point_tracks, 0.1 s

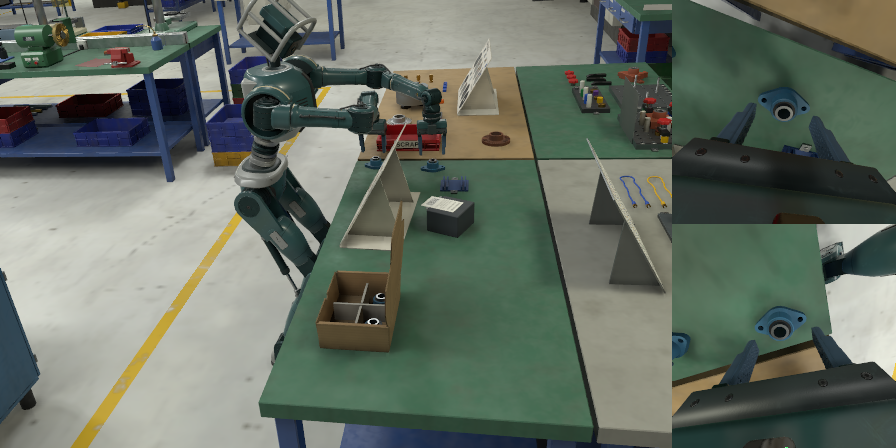R 147 -294 2521, 11 83 54, -95 -7 30, 75. L 369 -278 2461, 7 93 36, 99 -2 -12, 75. Base. Camera 986, -8 -88 -46
0: (370.0, 120.0, 2.456)
1: (384.3, 148.5, 2.507)
2: (360.9, 147.7, 2.536)
10: (430.7, 119.7, 2.418)
11: (443.7, 150.1, 2.455)
12: (418.7, 151.1, 2.467)
base: (0.000, 0.000, 0.000)

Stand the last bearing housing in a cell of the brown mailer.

0: (370.6, 123.2, 2.463)
1: (385.4, 151.7, 2.513)
2: (360.8, 150.8, 2.543)
10: (430.9, 122.6, 2.421)
11: (442.8, 153.0, 2.459)
12: (420.0, 153.9, 2.470)
